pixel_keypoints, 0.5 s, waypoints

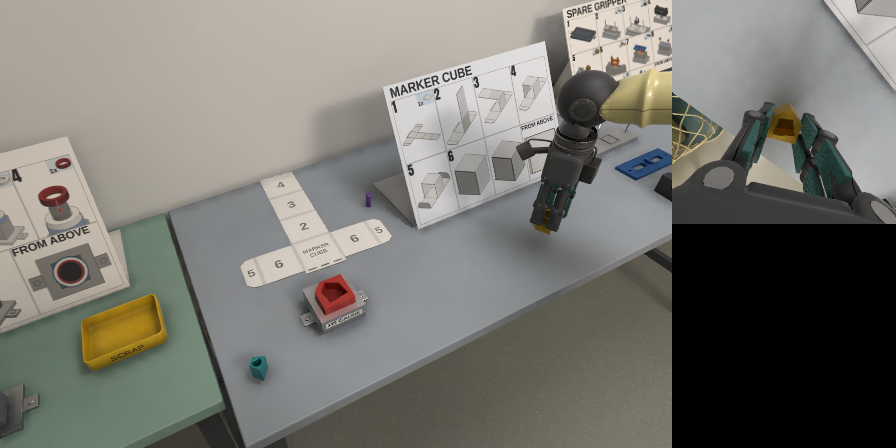R 408 -22 853, 6 75 66, 62 -55 56, 35. Camera 656, -6 -75 -66

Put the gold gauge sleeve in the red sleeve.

R689387432672477451677468428
